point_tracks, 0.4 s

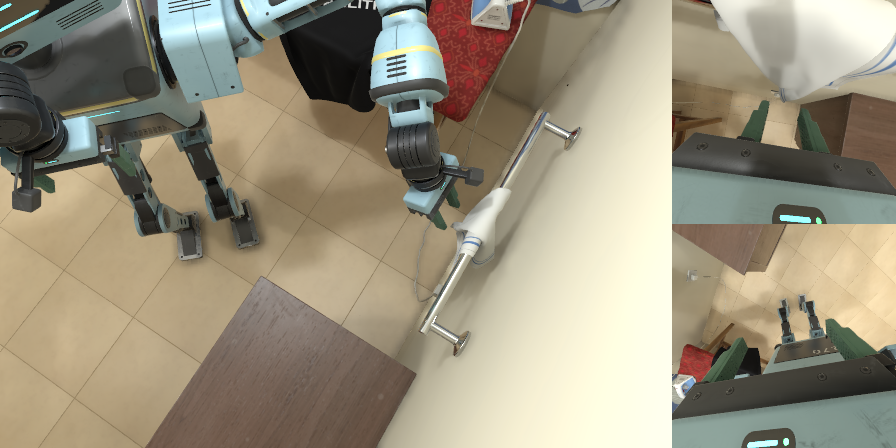R -367 -72 759, 1 28 96, -97 22 -6, 110. L 212 -21 977, 42 50 76, -54 81 -23, 41. Camera 1981, 0 -28 -96
0: (42.9, 139.1, 0.644)
1: (131.3, 165.5, 0.763)
2: (43.5, 184.0, 0.755)
10: (428.1, 176.4, 0.886)
11: (438.1, 225.0, 0.970)
12: (453.8, 199.2, 0.984)

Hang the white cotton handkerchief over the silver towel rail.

0: (42.7, 139.1, 0.644)
1: (131.2, 165.4, 0.763)
2: (43.4, 183.9, 0.755)
10: (411.4, 155.8, 0.870)
11: (416.5, 217.5, 0.948)
12: (445.5, 171.1, 0.974)
